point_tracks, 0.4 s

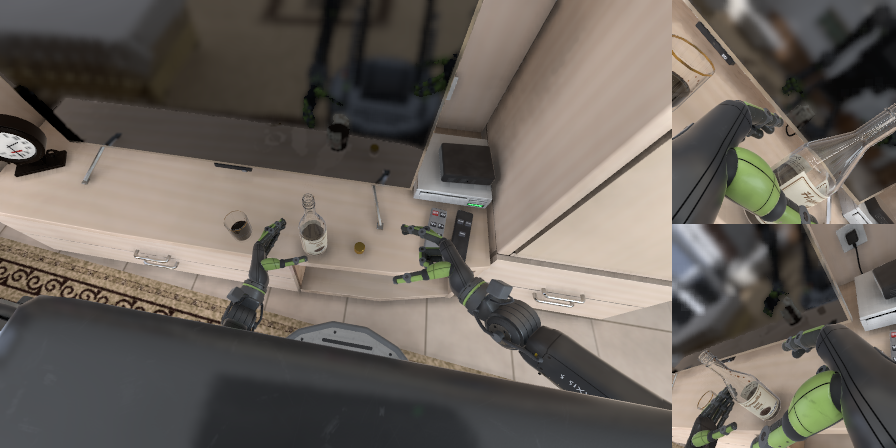R 139 61 628, -91 -5 41, 26 -85 47, 96, tips 15 -11 123, 24 104 125, 6 104 126, -10 40 66, -21 39 60. L -113 42 783, 85 -46 27, 53 76 -37, 96, tips 15 13 123, 21 -106 124, 4 -106 126, -13 -107 122, -28 -104 102. Camera 810, 0 -48 -88
0: (465.9, 258.3, 0.578)
1: (397.9, 279.1, 0.601)
2: (406.6, 228.6, 0.655)
3: (0.015, -0.011, 0.123)
4: (0.024, 0.104, 0.125)
5: (0.006, 0.104, 0.126)
6: (-0.010, 0.040, 0.066)
7: (-0.021, 0.039, 0.060)
10: (247.4, 262.5, 0.750)
11: (301.8, 257.7, 0.761)
12: (280.3, 222.2, 0.804)
13: (0.015, 0.013, 0.123)
14: (0.021, -0.106, 0.124)
15: (0.004, -0.106, 0.126)
16: (-0.013, -0.107, 0.122)
17: (-0.028, -0.104, 0.102)

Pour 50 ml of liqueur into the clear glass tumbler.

0: (465.8, 258.1, 0.578)
1: (397.9, 279.0, 0.601)
2: (406.5, 228.5, 0.655)
3: (0.015, -0.011, 0.124)
5: (0.006, 0.105, 0.125)
7: (-0.021, 0.039, 0.059)
10: (234.2, 266.3, 0.718)
11: (291.2, 261.1, 0.729)
12: (269.3, 223.9, 0.771)
13: (0.015, 0.014, 0.123)
15: (0.004, -0.107, 0.126)
16: (-0.012, -0.107, 0.121)
